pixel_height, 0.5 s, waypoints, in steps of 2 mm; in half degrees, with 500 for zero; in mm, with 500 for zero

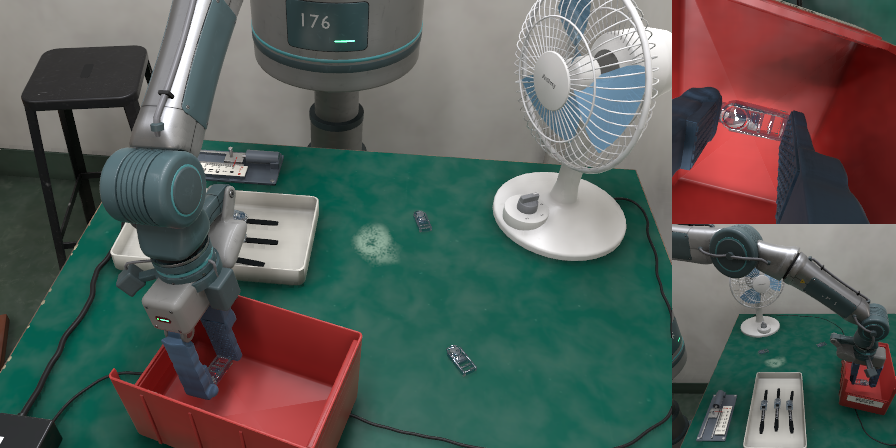R -131 634 473, 17 98 -5, 36 -1 93, 45. Camera 1451, 0 67 74, 100 0 0

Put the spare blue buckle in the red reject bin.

R228368393499501500492
